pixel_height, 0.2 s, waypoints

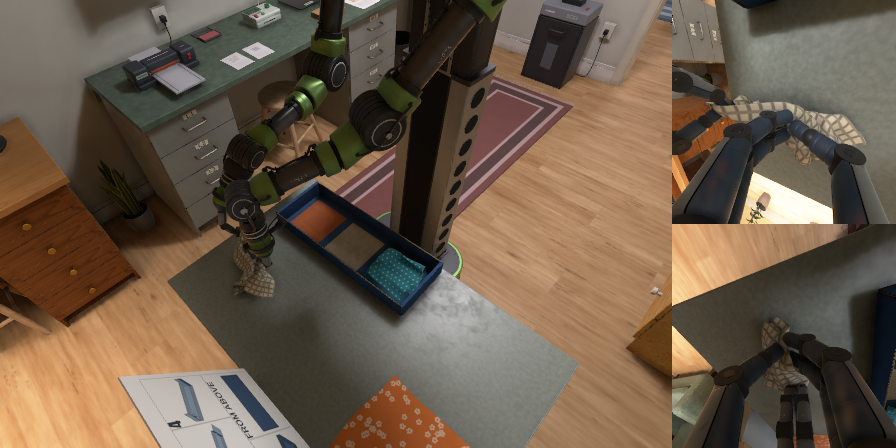R -329 862 712, 0 98 -20, 85 10 51, 0, tips 0 -7 147, 12 7 148, -12 6 148. L -272 870 636, -27 90 33, 57 43 -70, 0, tips 0 14 144, 12 1 146, -12 1 146. Base. Camera 950, -5 77 64, 100 7 0

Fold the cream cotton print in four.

R238229088500500500500t500512496i500491497m500490496 L256252080500500500519t500512500i500479501m500479501 B500500500
